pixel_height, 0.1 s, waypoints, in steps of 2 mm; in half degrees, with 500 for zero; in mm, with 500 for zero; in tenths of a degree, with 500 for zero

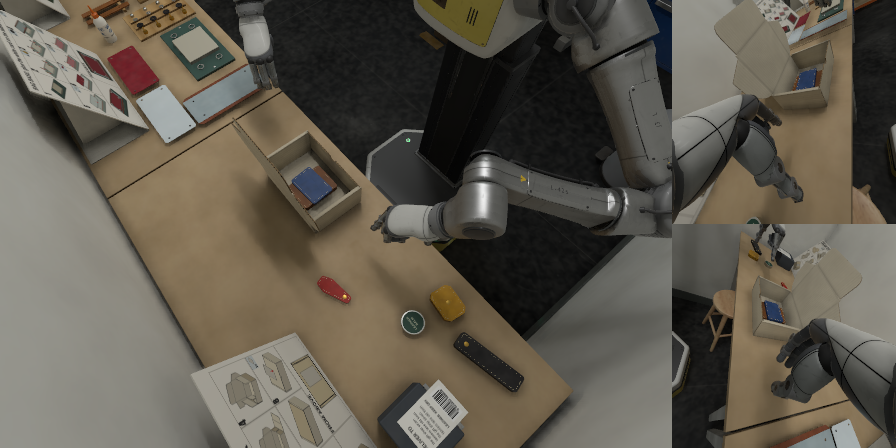R -211 710 747, 0 100 0, 12 0 -99, 31, tips 15 27 134, 25 74 136, 7 74 135, -11 74 131. L 104 734 299, 0 100 5, 97 1 -24, 72, tips 9 10 133, 17 -110 135, 7 -47 80, -11 -43 71. Base. Camera 1654, -5 91 40, 100 5 0

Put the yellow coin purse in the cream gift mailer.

R270076472500500500501t500500500i500500500 L425260455497457500501t500500500i500498500m500500500r500500500 B500500500
